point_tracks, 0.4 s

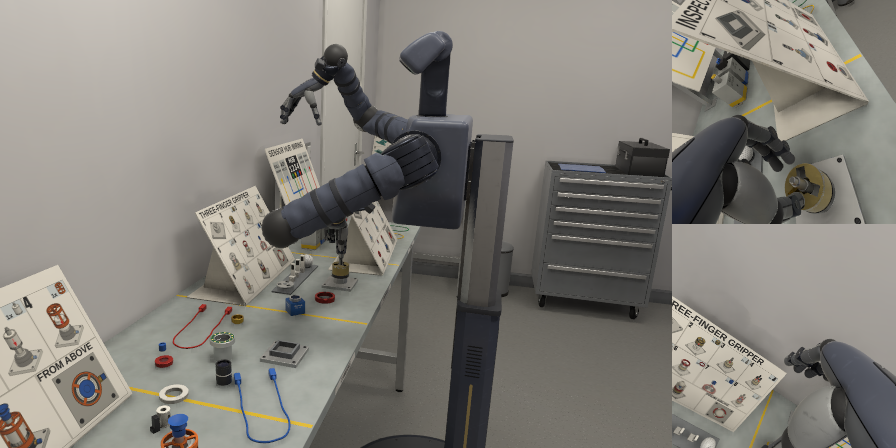R -110 -324 1651, -2 96 26, -96 -10 26, 96, tips 15 -12 123, 21 106 124, 4 106 125, -13 107 122, -28 104 102. L 16 90 1660, 1 96 28, -2 28 -96, 30, tips 16 -25 124, 24 -70 125, 6 -70 125, -10 -41 61, -21 -40 56. Base. Camera 632, 2 -96 -26
0: (300.3, 80.4, 1.620)
1: (317.6, 120.8, 1.636)
2: (282.8, 119.1, 1.667)
3: (0.015, -0.012, 0.123)
4: (0.021, 0.106, 0.124)
5: (0.004, 0.106, 0.125)
6: (-0.013, 0.107, 0.122)
7: (-0.028, 0.104, 0.102)
10: (339.9, 214.9, 1.627)
11: (339.9, 254.2, 1.636)
12: (340.2, 249.0, 1.685)
13: (0.016, -0.025, 0.124)
14: (0.024, -0.070, 0.125)
15: (0.006, -0.070, 0.125)
16: (-0.010, -0.041, 0.061)
17: (-0.021, -0.040, 0.056)
base: (0.000, 0.000, 0.000)

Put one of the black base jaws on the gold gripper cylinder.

0: (300.2, 80.4, 1.620)
1: (317.5, 120.8, 1.636)
2: (282.7, 119.2, 1.667)
10: (335.1, 202.5, 1.598)
11: (335.3, 242.6, 1.606)
12: (335.5, 237.7, 1.655)
13: (0.015, -0.024, 0.124)
16: (-0.010, -0.041, 0.064)
17: (-0.021, -0.040, 0.058)
